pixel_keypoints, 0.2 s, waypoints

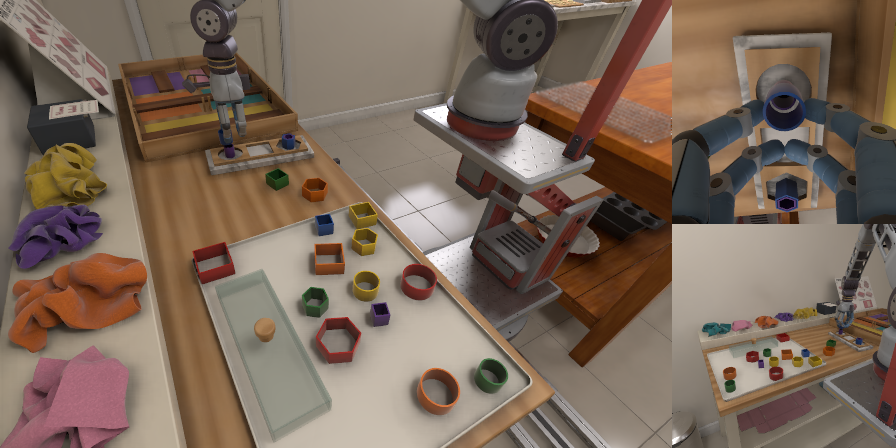R -253 -228 894, -4 75 66, -37 -63 69, 27, tips 18 -21 147, 18 22 146, -18 8 142, -18 -7 142. Base. Camera 1359, 4 -74 -67

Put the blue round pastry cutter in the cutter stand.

R392294507400370512398361500t500511496i500485495m500500500r500501499 B500500500
